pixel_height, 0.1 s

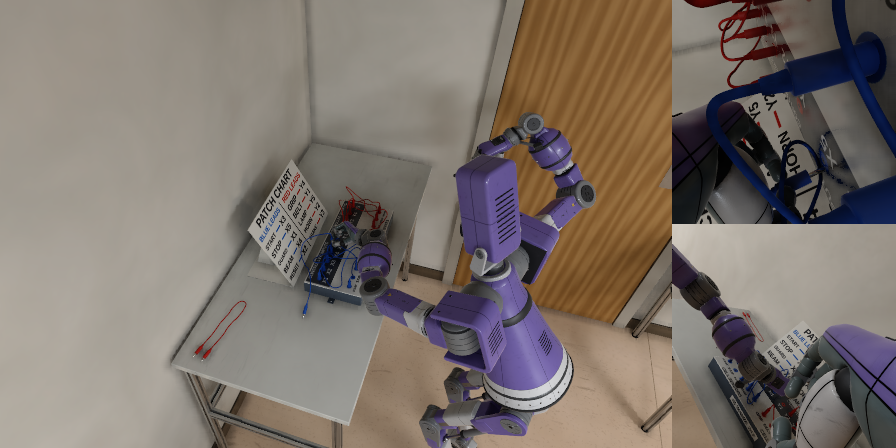R 483 1048 1308, -26 96 -7, -93 -27 -26, 10, tips 18 29 107, 17 65 108, 7 44 74, -10 40 66. L -31 1373 1308, -91 41 -2, 2 0 -100, 1, tips 19 -34 107, 19 -56 108, 7 -45 64, -11 -43 57. Base. Camera 1466, 0 70 71, 100 1 0

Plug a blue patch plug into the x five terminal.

R479172418500500500501t499500500i500499500m499500500r500500499 L327238093500500500499t500496498i500503498m500500500r500500500 B500500500
